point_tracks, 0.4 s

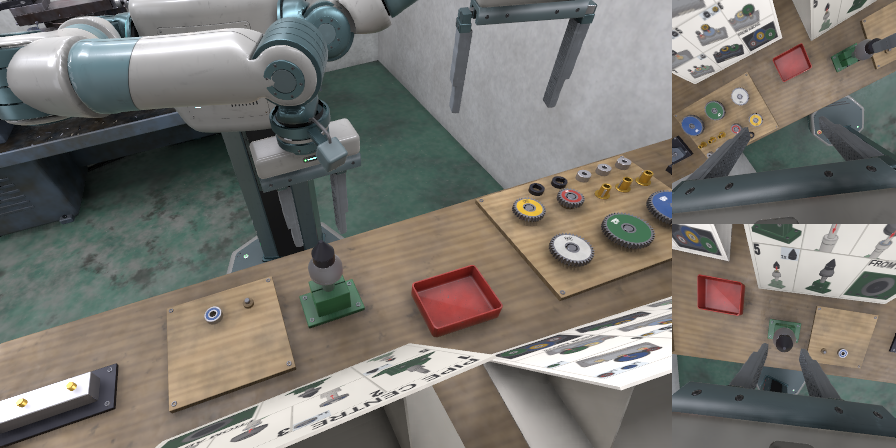R -26 9 591, 8 68 73, -95 28 -16, 58. L 250 -187 582, 8 68 73, -100 4 8, 128. Base. Camera 644, -8 -68 -73
0: (307.6, 166.8, 0.503)
1: (342.3, 221.5, 0.597)
2: (293.4, 236.1, 0.585)
10: (523.5, 12.5, 0.495)
11: (451.4, 101.6, 0.588)
12: (553.0, 95.3, 0.577)
base: (0.000, 0.000, 0.000)

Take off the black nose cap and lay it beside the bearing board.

0: (309.8, 184.1, 0.524)
1: (343.0, 234.4, 0.618)
2: (295.8, 248.7, 0.606)
10: (523.5, 12.5, 0.495)
11: (451.4, 101.7, 0.588)
12: (553.0, 95.4, 0.577)
